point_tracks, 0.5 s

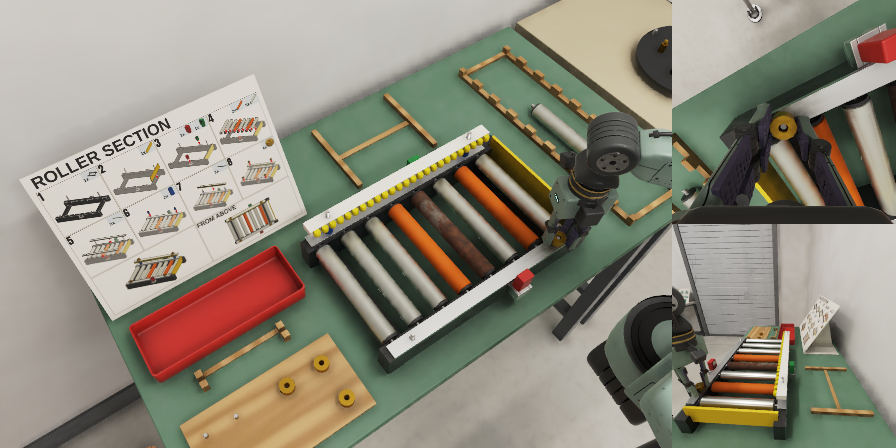R 401 20 1021, 2 55 84, -99 9 -4, 26. Base. Camera 1815, -2 -55 -84
0: (581.4, 194.8, 0.921)
1: (570.8, 233.0, 1.022)
2: (545.8, 235.4, 1.020)
base: (0.000, 0.000, 0.000)

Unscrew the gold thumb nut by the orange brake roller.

0: (581.4, 194.6, 0.920)
1: (562.7, 227.2, 1.028)
2: (554.1, 241.0, 1.012)
